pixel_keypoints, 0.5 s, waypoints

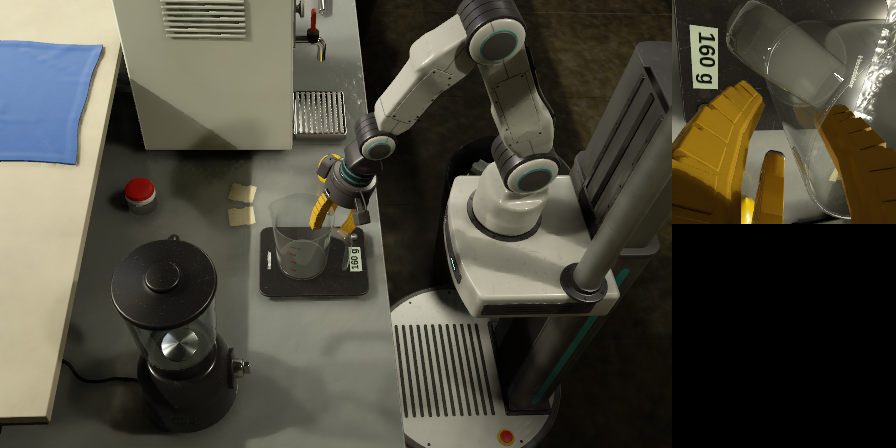R -12 -2 1393, -33 60 73, -84 17 -52, 43. Camera 1223, 6 -60 -80

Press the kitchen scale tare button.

R521398459515458462489466465
